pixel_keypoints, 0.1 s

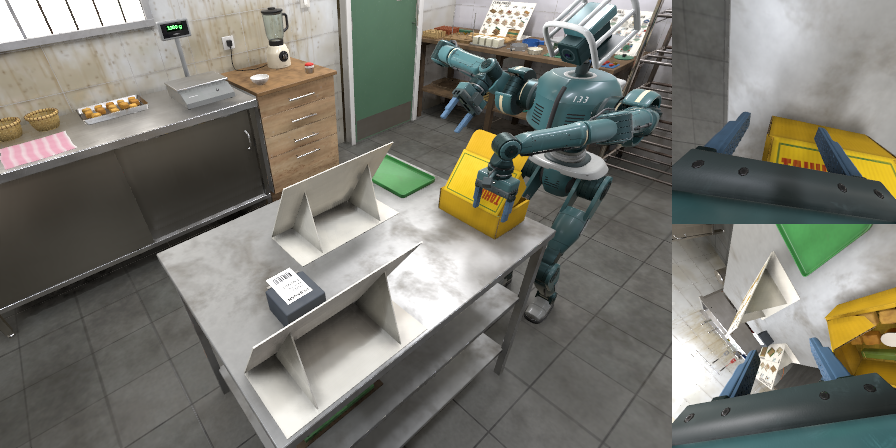R 389 -342 1293, -59 80 8, 72 48 50, 70. L 467 -41 1165, 2 82 58, -58 -46 67, 90. Base. Camera 1634, -6 -80 -60

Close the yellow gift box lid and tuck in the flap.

R645298474617331465627355479 L646424534625463533654485535 B500500500
